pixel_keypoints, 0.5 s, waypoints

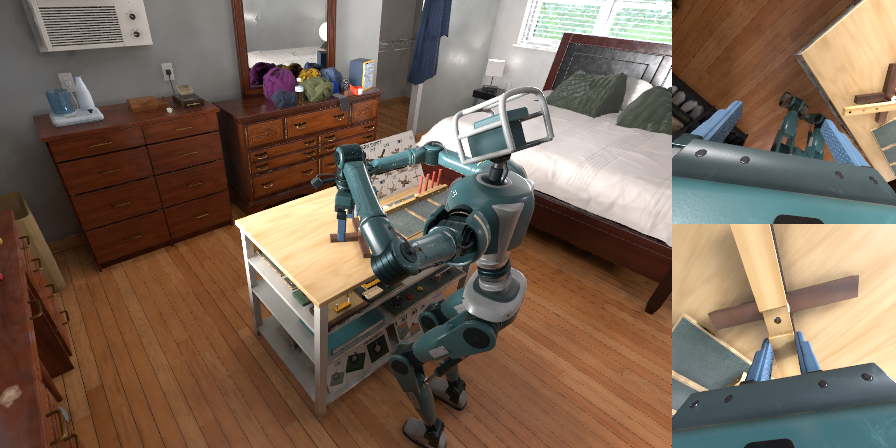R 112 -47 1645, -3 83 55, -99 5 -13, 30. L 29 3 1069, -2 83 55, 23 -53 81, 110. Base. Camera 978, 3 -83 -55

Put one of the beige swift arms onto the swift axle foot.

R526447501527483500522484502 L511444500 B500500500
